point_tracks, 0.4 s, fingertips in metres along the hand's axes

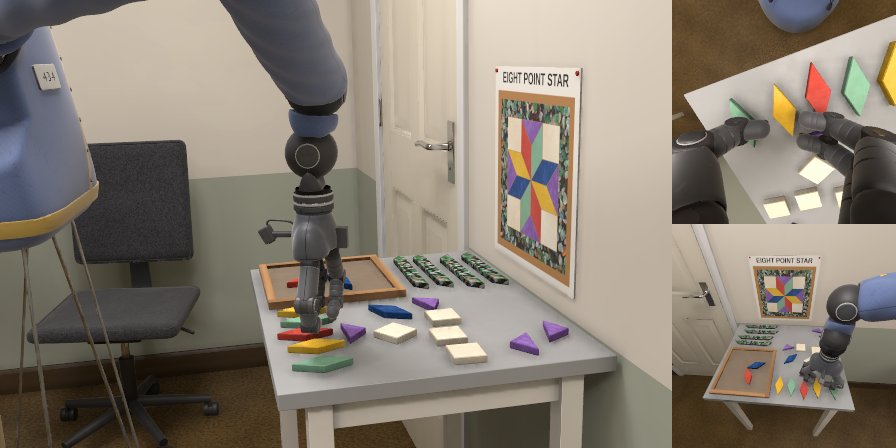R -26 152 1131, 4 97 23, 22 -23 95, 32, tips 0 -28 158, 15 26 160, -15 27 161. Base. Camera 446, -4 -97 -22
0: (314.8, 246.5, 1.103)
1: (314.2, 328.0, 1.106)
2: (322.2, 315.8, 1.156)
3 thumb: (0.000, -0.028, 0.158)
4 index: (0.015, 0.026, 0.160)
5 middle: (-0.015, 0.027, 0.161)
base: (0.000, 0.000, 0.000)

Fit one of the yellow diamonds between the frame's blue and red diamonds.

0: (314.7, 248.4, 1.105)
1: (314.6, 329.8, 1.108)
2: (322.6, 317.6, 1.157)
base: (0.000, 0.000, -0.001)
